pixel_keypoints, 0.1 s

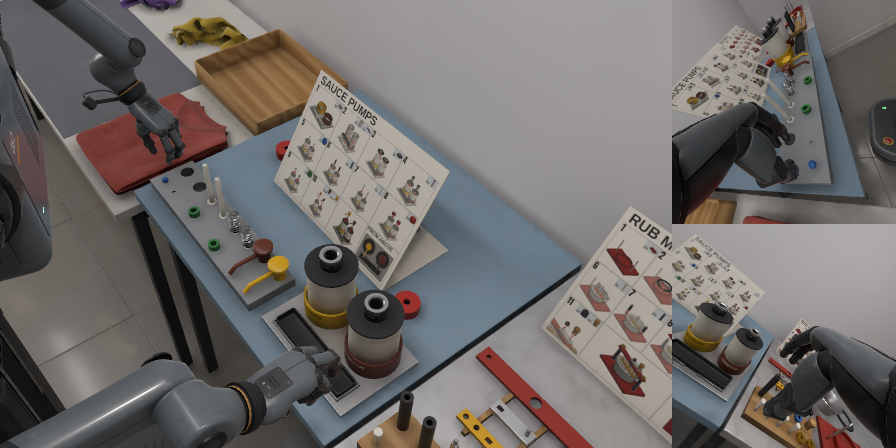R -45 238 941, 29 45 85, 71 -69 12, 70, tips 17 3 124, 27 90 125, 6 90 125, -13 40 67. L -403 -166 1503, 1 68 74, -88 -34 32, 36, tips 17 -21 124, 26 -73 125, 6 -73 124, -13 -40 67. Base. Camera 1967, 0 -68 -74

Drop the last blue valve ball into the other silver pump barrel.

R439710500448775500489711500t500501500i500500500m500500500r500500499 L314338506315394506336406505t500500500i500500500m500500500r500500500 B500500500
